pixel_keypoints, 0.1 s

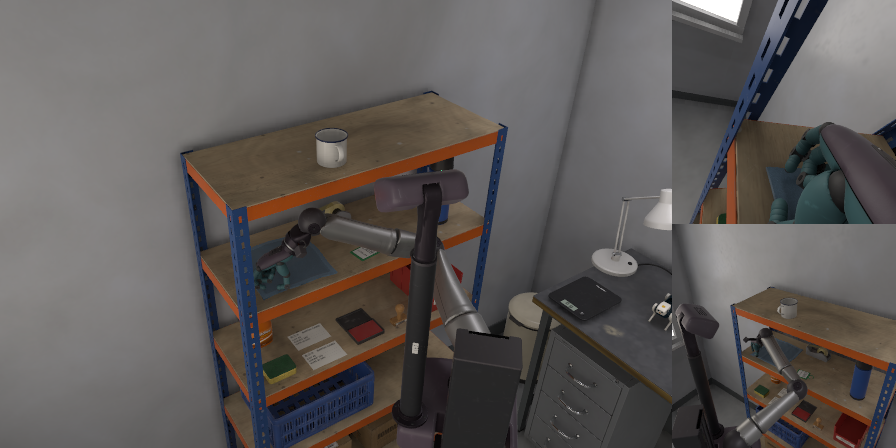R -182 186 1677, -3 91 42, -100 -2 -3, 17, tips 16 23 106, 17 66 107, 6 44 73, -10 40 65, -21 39 59. Camera 1429, 0 -84 -55

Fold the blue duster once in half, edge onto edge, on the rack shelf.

R421544506431600506422601507t501504500i500500501m500500501r500501501l500500500
